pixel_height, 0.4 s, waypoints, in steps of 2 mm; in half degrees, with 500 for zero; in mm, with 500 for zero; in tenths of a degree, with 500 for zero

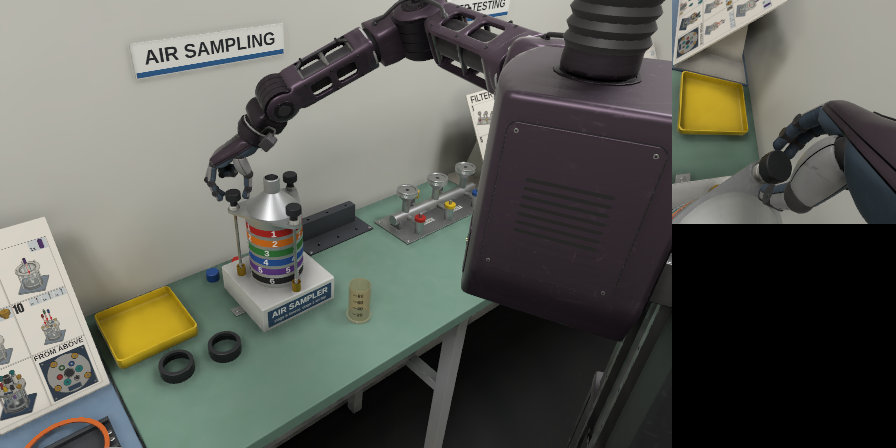R -185 461 815, 3 100 0, -100 3 6, 33, tips 12 16 104, 20 62 106, 5 62 105, -8 34 56, -18 33 50. Base. Camera 1487, 1 54 84, 100 -1 0

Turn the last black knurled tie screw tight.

R232193512500500500499t500500500i500499500m500499500r500500500l500500500
